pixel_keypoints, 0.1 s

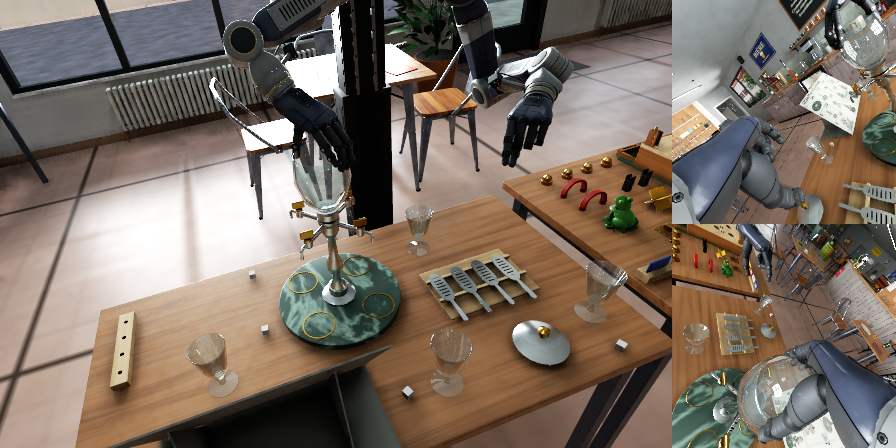R -27 -130 781, 11 79 60, 90 18 -39, 96, tips 15 -12 123, 22 107 124, 4 102 126, -13 100 122, -27 98 106. L 355 -131 826, -18 96 20, 52 -8 85, 48, tips 15 -4 124, 15 -89 125, 6 -43 74, -10 -40 66, -21 -39 59. Base. Camera 765, -10 -79 -61

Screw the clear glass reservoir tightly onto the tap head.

R478310501465392506509408496t500515504i499492502m500496500r500498500l500501499 L687315500674404497669403504t500500500m500500500r500500500l500500500 B500500500
